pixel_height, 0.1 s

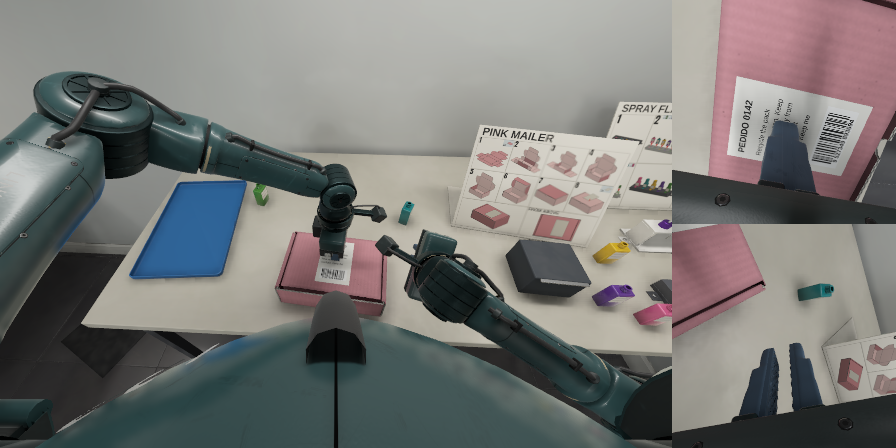R 165 442 293, 11 69 72, 26 -71 65, 12. L -1 506 333, 0 100 0, -15 0 -99, 0. Base. Head 0 50. Camera 595, 0 77 64, 100 0 0

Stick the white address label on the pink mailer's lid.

R421250153497500501500 L334254098500500500500 B500500500 E501500
